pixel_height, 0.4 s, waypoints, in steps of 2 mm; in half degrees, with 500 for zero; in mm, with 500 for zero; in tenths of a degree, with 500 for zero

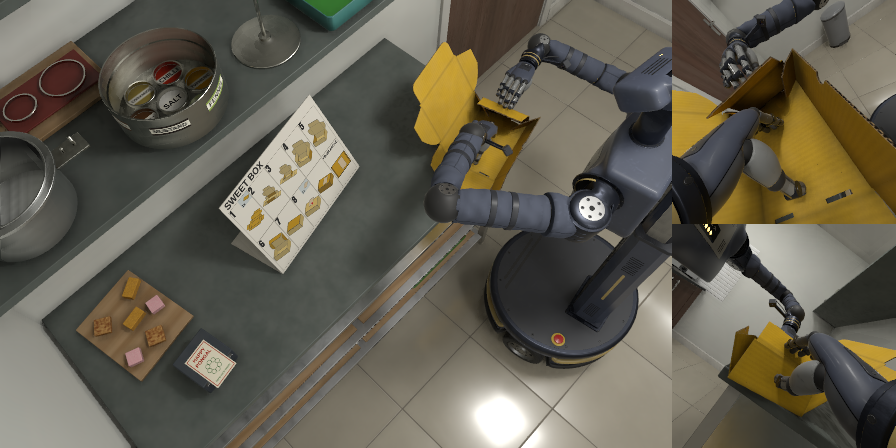R 419 1519 1161, -40 67 -63, -35 -75 -56, 51, tips 15 39 125, 21 106 124, 5 105 126, -12 107 121, -29 103 103. L 324 1556 1031, 0 100 3, -52 2 -85, 96, tips 16 8 122, 21 -105 125, 4 -106 125, -12 -106 122, -28 -104 102. Base. Camera 2392, -8 89 45, 100 9 0

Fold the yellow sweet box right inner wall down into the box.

R510105435501500500501t500500500i500500500m497502497r500500500l500501499 L482149414497500501500t499500500i500498500m500501501r500500500l500500500 B500500500
